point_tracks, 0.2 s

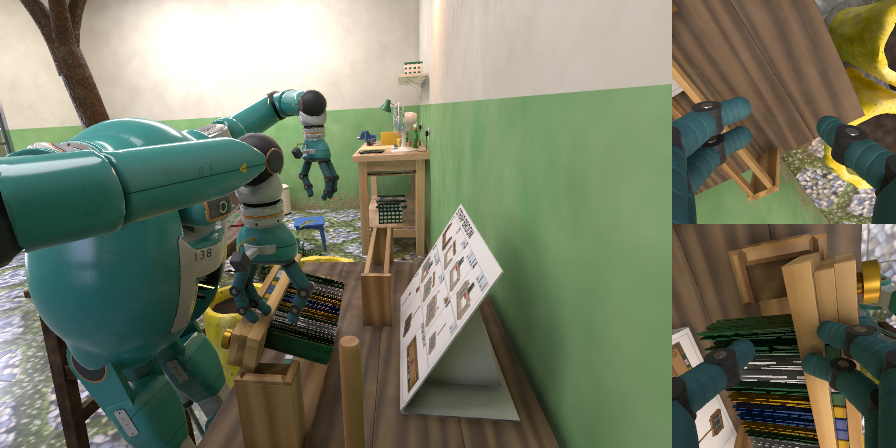R -94 136 602, 6 95 32, -96 -3 26, 38, tips 0 -30 145, 12 31 147, -12 20 143. L -48 -86 1083, 6 96 27, -74 -14 66, 46, tips 0 32 145, 12 -31 146, -12 -31 146. Base. Camera 504, -6 -96 -28
0: (265.1, 238.5, 0.563)
1: (291.5, 313.3, 0.594)
2: (256.7, 309.8, 0.609)
3: (0.000, -0.030, 0.145)
4: (0.012, 0.031, 0.147)
5: (-0.012, 0.020, 0.143)
10: (314.5, 147.6, 1.050)
11: (309.3, 190.7, 1.104)
12: (326.3, 192.7, 1.061)
13: (0.000, 0.032, 0.145)
14: (0.012, -0.031, 0.146)
15: (-0.012, -0.031, 0.146)
base: (0.000, 0.000, 0.000)

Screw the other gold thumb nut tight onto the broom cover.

0: (264.4, 241.7, 0.556)
1: (290.9, 319.2, 0.581)
2: (257.2, 312.0, 0.607)
4: (0.012, 0.023, 0.148)
5: (-0.012, 0.036, 0.148)
10: (313.8, 147.5, 1.044)
11: (308.7, 190.7, 1.098)
12: (325.8, 192.9, 1.055)
14: (0.012, -0.032, 0.146)
base: (0.000, -0.001, -0.002)
